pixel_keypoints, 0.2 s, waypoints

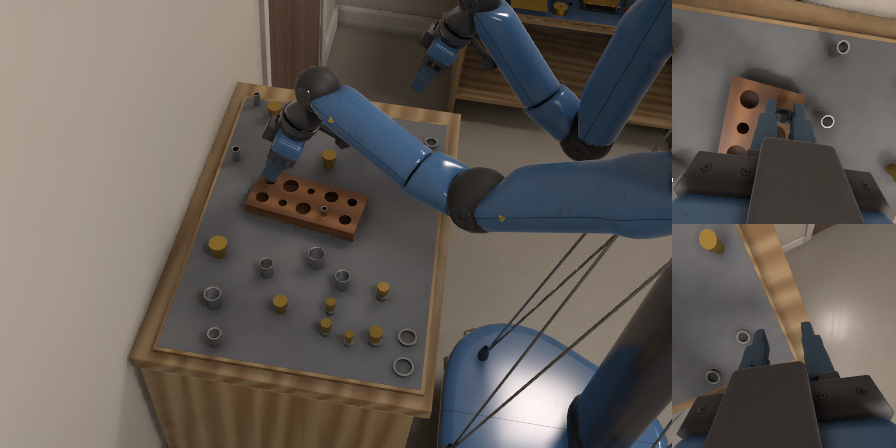R 172 -289 1469, -35 48 80, 39 -71 59, 40. L -117 -102 1361, -39 51 76, 21 -75 62, 19. Base. Camera 1070, 4 -63 -78

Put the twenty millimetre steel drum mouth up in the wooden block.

R613220500580294500589268500 L460358502439409500435426504 B500499500
